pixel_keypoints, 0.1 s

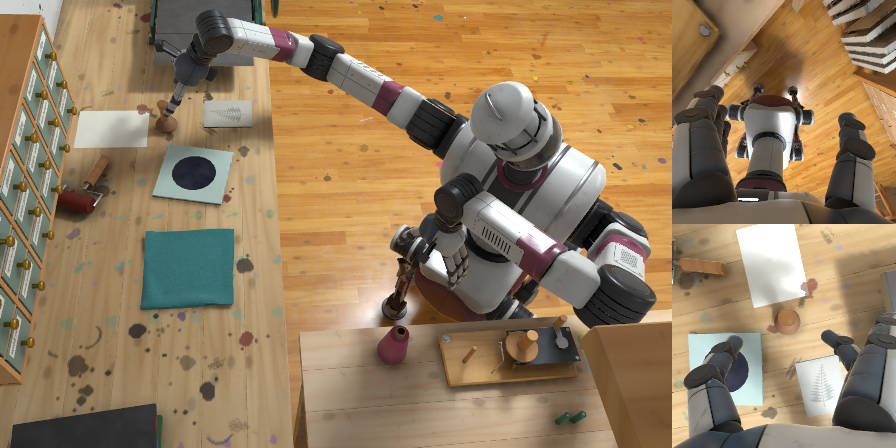R -404 -324 1440, -58 43 69, 5 -83 55, 93, tips 0 -59 145, 23 100 132, 0 52 146, -23 100 132. L 208 77 1282, -10 55 83, -78 -56 28, 126, tips 0 76 145, 23 -74 147, 0 -74 147, -23 -74 147. Camera 1189, 10 -55 -83

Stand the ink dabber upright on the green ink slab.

R357260500334325504341285497t500508500i500502498m500487500r500502498 L606506500
